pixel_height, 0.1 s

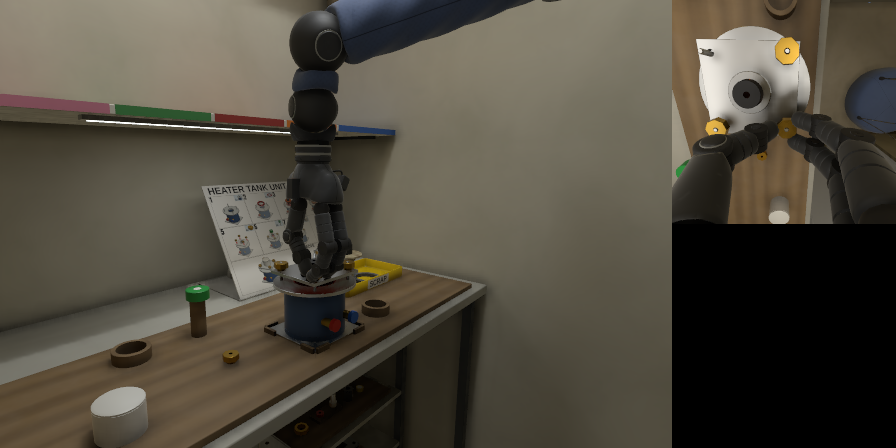R -38 189 657, -1 100 0, 70 0 -71, 12, tips 0 -18 176, 15 18 178, -15 16 177. Base. Camera 344, 0 17 99, 100 -1 0

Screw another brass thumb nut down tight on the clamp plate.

R313266155500543500488t500527487i500480492m500481492 B500500500
